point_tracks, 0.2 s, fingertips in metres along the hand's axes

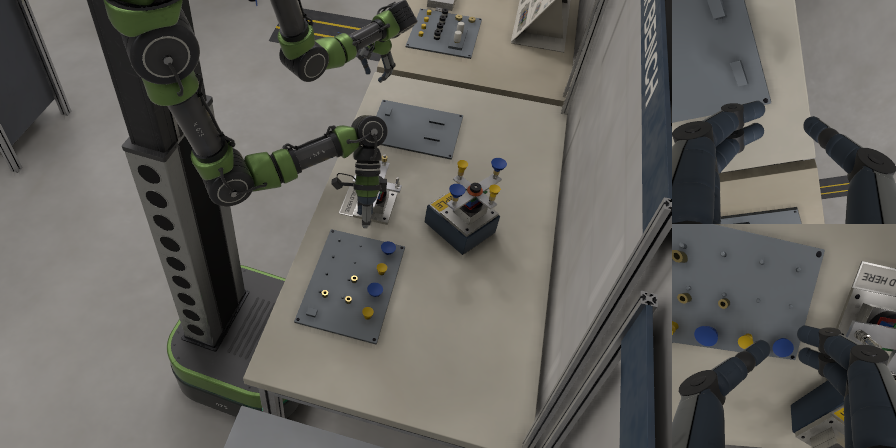R 74 -19 1626, 0 63 77, 2 -77 63, 25, tips 0 -22 145, 12 21 146, -12 21 146. L 125 -479 2050, -1 64 77, -83 -43 35, 36, tips 0 27 145, 12 -26 147, -12 -26 146. Base. Camera 1374, 1 -65 -76
0: (366.3, 182.9, 1.533)
1: (364.5, 222.5, 1.611)
2: (364.2, 208.7, 1.640)
3 thumb: (0.000, -0.022, 0.145)
4 index: (0.012, 0.021, 0.146)
5 middle: (-0.012, 0.021, 0.146)
10: (376.8, 39.5, 1.958)
11: (367.0, 69.0, 2.060)
12: (382.1, 75.2, 2.040)
13 thumb: (0.000, 0.027, 0.145)
14 index: (0.012, -0.026, 0.147)
15 middle: (-0.012, -0.026, 0.146)
base: (0.000, 0.000, 0.000)

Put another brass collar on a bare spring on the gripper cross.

0: (359.8, 210.6, 1.522)
1: (356.3, 249.1, 1.600)
2: (360.3, 235.4, 1.628)
3 thumb: (0.000, -0.021, 0.145)
10: (376.8, 39.5, 1.958)
11: (367.1, 69.0, 2.060)
12: (382.1, 75.2, 2.040)
